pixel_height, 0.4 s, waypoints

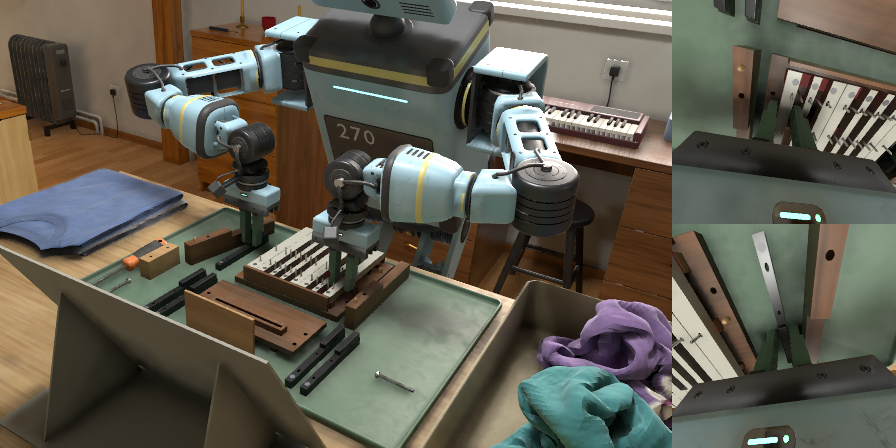R -143 615 1157, 0 100 1, -85 -1 53, 17. L 44 597 972, 0 100 0, -85 0 53, 20. Base. Camera 649, 2 44 90, 100 -5 0

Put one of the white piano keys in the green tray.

R251237034 L341281050500500500480 B500500500
